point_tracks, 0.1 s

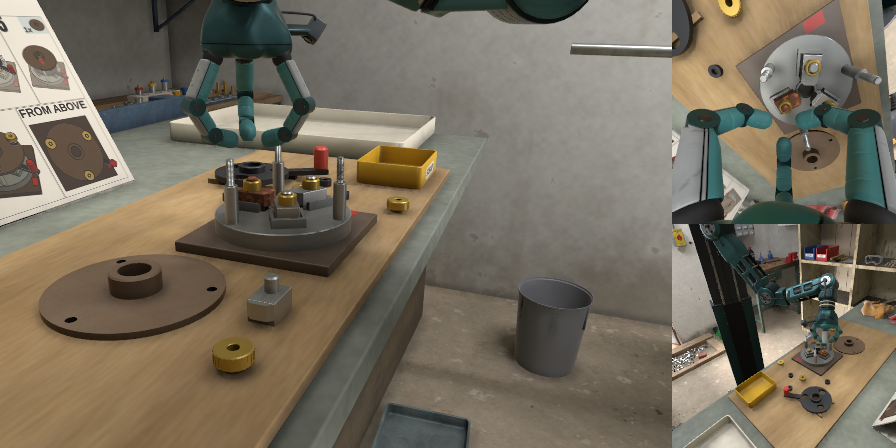R -94 -85 608, -2 94 33, 20 33 -92, 30, tips 0 -24 137, 20 12 136, -20 12 136. Base. Camera 237, 2 -94 -34
0: (244.8, 27.7, 0.568)
1: (247.2, 140.0, 0.631)
2: (249.9, 149.3, 0.585)
3: (0.000, -0.024, 0.137)
4: (0.020, 0.012, 0.136)
5: (-0.020, 0.012, 0.136)
base: (0.000, 0.000, 0.000)

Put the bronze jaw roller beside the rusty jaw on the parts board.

0: (246.3, 46.5, 0.572)
1: (248.8, 156.2, 0.635)
2: (251.8, 166.8, 0.589)
3: (0.000, -0.024, 0.136)
4: (0.020, 0.012, 0.137)
5: (-0.020, 0.012, 0.137)
